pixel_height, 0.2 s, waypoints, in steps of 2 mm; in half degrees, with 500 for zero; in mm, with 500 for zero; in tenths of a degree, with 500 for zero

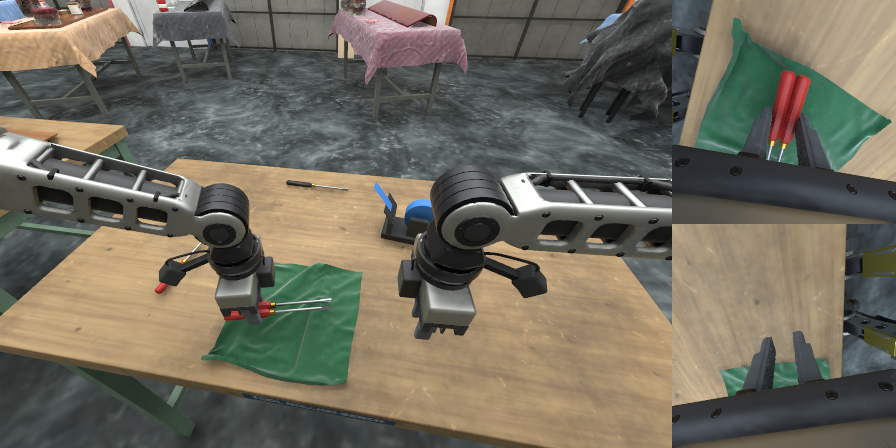R 122 375 202, 0 100 0, -9 0 -100, 22. L -137 433 257, 0 100 0, -10 0 100, 27. Base. Camera 1325, 0 68 73, 100 0 0

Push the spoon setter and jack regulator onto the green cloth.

R420320475500500500500 L261312444500514499473 B500500500
